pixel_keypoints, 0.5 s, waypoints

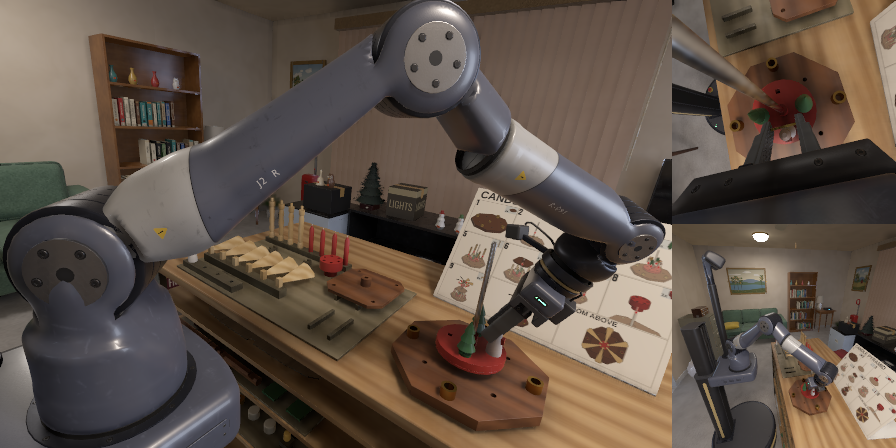R 256 168 545, -45 72 53, 59 -20 78, 33. Base. Camera 1287, 7 -95 -30

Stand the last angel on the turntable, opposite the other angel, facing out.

R714582500651666490660639509 B500500500
